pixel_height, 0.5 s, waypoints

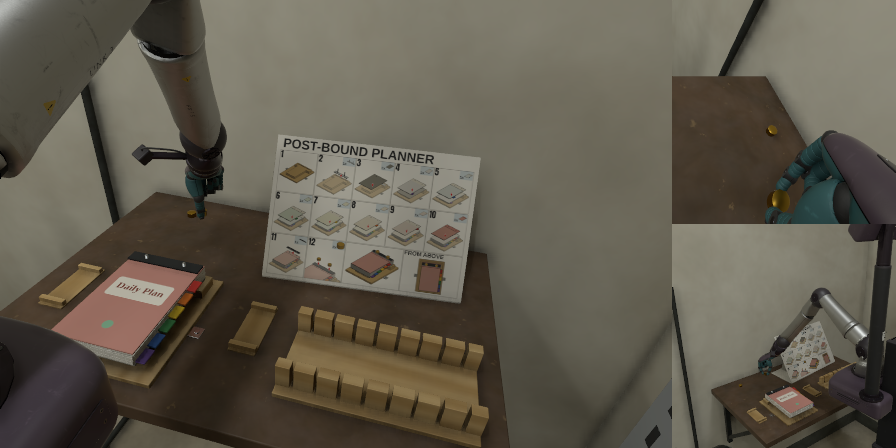R -257 481 785, 0 100 0, -34 0 94, 7, tips 15 32 124, 16 63 125, 6 45 63, -10 42 56, -22 42 51. Base. Camera 592, 4 53 84, 100 -7 0

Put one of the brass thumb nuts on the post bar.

R183239115500453501493t501512496i502488496m500500500r500500500l500500500 B500500500
